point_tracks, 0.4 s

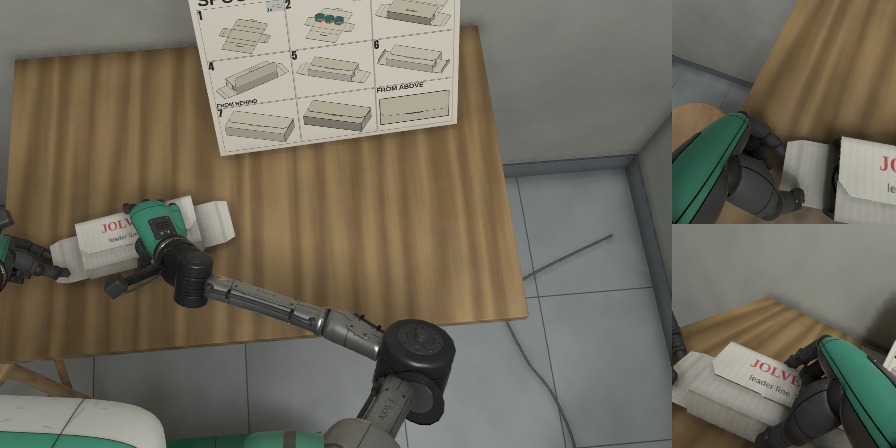R -326 17 1264, -43 19 88, -27 -96 7, 56, tips 15 -2 125, 15 94 127, 6 45 63, -11 42 56, -22 42 51. L -459 64 1269, 59 21 78, 65 46 -61, 26, tips 15 -19 125, 15 -75 126, 6 -43 74, -10 -40 66, -21 -39 60. Base. Camera 1241, 0 -35 -94
0: (150.9, 219.4, 1.159)
1: (140.2, 256.4, 1.262)
2: (128.2, 211.1, 1.267)
3: (0.015, -0.002, 0.125)
4: (0.015, 0.094, 0.127)
5: (0.006, 0.045, 0.063)
6: (-0.011, 0.042, 0.056)
7: (-0.022, 0.042, 0.051)
10: (-16.3, 248.2, 1.175)
11: (58.9, 269.0, 1.255)
12: (47.0, 255.3, 1.283)
13: (0.015, -0.019, 0.125)
14: (0.015, -0.075, 0.126)
15: (0.006, -0.043, 0.074)
16: (-0.010, -0.040, 0.066)
17: (-0.021, -0.039, 0.060)
base: (0.000, 0.000, 0.000)

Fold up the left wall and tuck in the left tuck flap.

0: (152.5, 220.9, 1.166)
1: (140.5, 253.3, 1.270)
2: (130.8, 216.7, 1.274)
3: (0.017, 0.014, 0.126)
4: (0.015, 0.083, 0.129)
6: (-0.011, 0.043, 0.056)
7: (-0.021, 0.041, 0.052)
10: (-0.5, 254.0, 1.173)
11: (70.1, 269.2, 1.265)
12: (55.6, 254.3, 1.286)
13: (0.015, -0.020, 0.125)
14: (0.015, -0.074, 0.126)
15: (0.006, -0.044, 0.075)
16: (-0.010, -0.040, 0.065)
